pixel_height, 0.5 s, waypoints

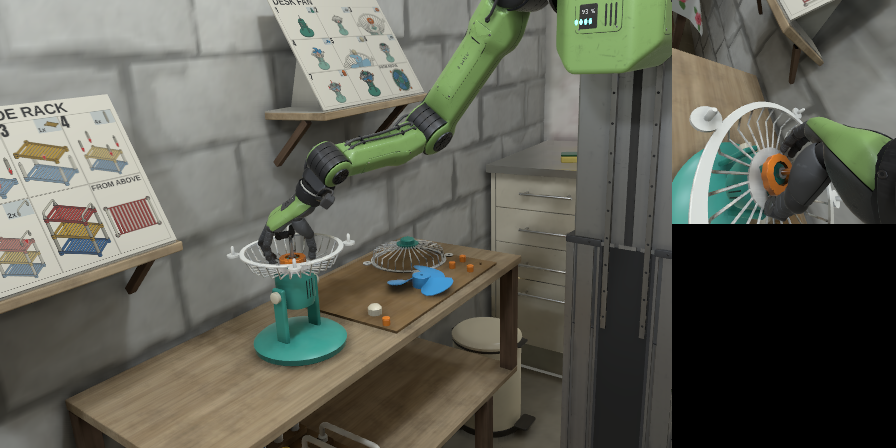R -123 406 1206, 6 96 27, -100 4 8, 68, tips 15 5 124, 24 88 126, 6 89 125, -10 40 66. Base. Camera 613, -2 27 96, 100 7 0

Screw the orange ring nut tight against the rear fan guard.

R291256204499501499480t500512500i500489500m500488500r500500500 B500500500
